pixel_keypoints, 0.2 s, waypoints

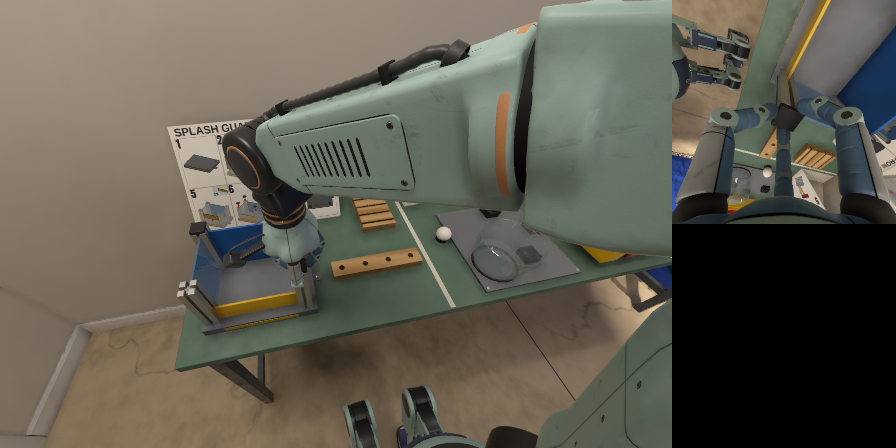R -69 82 470, 1 64 77, -14 -76 64, 25, tips 0 -16 144, 21 13 145, -19 10 145. Base. Head -12 48. Camera 574, 0 -67 -74

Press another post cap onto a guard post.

R452508516463578523463557502t500509496i477491489m523493489 B500500500 E501500
